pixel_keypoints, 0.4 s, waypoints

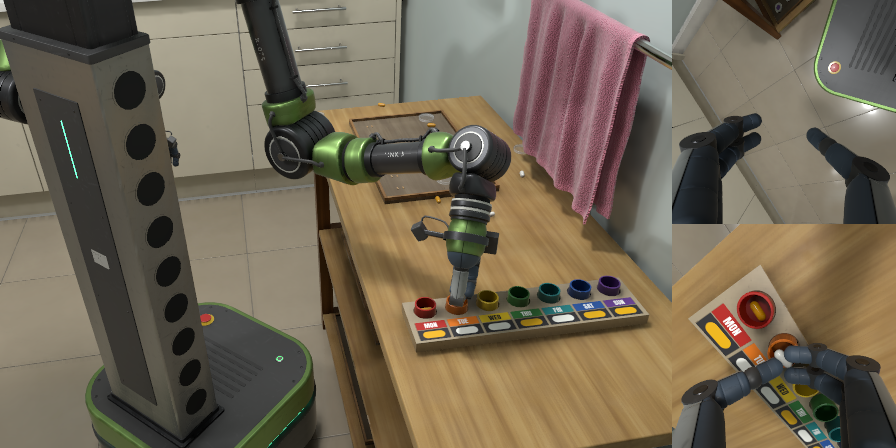R 199 120 1041, 3 83 55, 31 -53 79, 1, tips 0 -10 129, 12 9 131, -12 7 130. L -438 -138 1660, 18 61 77, -42 76 -50, 49, tips 0 34 146, 12 -33 147, -12 -33 147. Base. Camera 1482, -3 -83 -55

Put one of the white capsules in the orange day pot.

R629519501621618499623603503t500498500i500502500m500502500 L309368500320435499337402501t500500500i500500500m500500500 B500500500
